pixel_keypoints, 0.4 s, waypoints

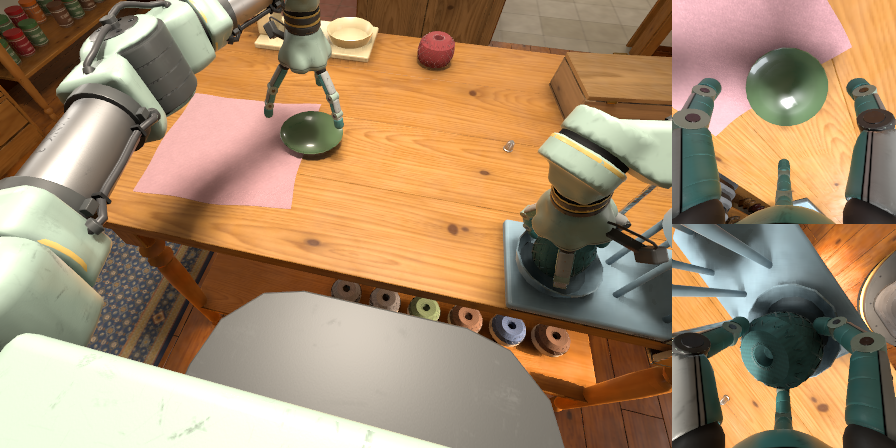R 353 41 532, 39 49 78, -91 30 28, 80, tips 0 -52 147, 41 21 147, -41 22 147. L -54 -242 691, 0 56 83, 24 -80 54, 142, tips 0 82 147, 71 -41 147, -71 -41 147. Camera 1333, 0 -56 -83

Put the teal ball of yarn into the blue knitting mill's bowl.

R736478500763523498690552501t500497500i502501500m498501500 L468231501
